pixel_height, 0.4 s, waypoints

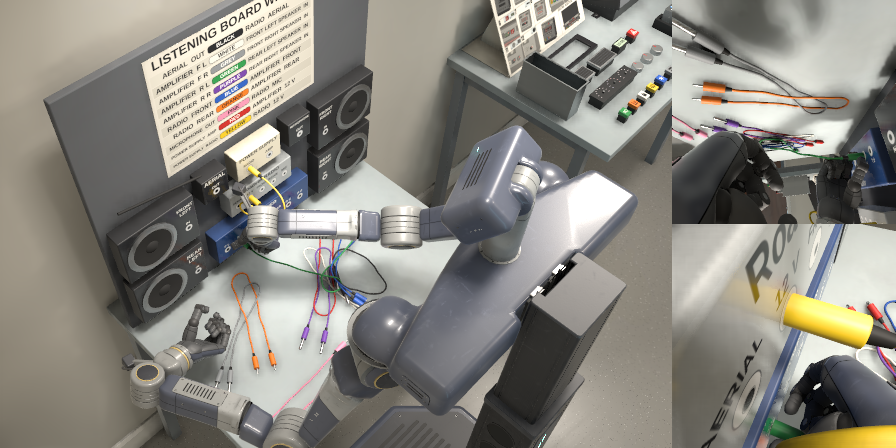R -197 1476 1092, -61 79 4, 60 43 67, 14, tips 18 27 107, 17 67 108, 6 45 69, -10 41 62, -22 40 56. L -238 1400 863, 30 -27 92, -46 -88 -11, 12, tips 17 -28 106, 17 -67 108, 6 -43 74, -10 -40 66, -21 -40 59. Base. Camera 1571, 2 79 62, 100 -2 0

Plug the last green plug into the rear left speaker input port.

R242243096500500500499t500500500i500500500m500499505r500500503l500500502 L213307171499500501501t500500500i500500500m499500500r500500500l500500500 B500500500
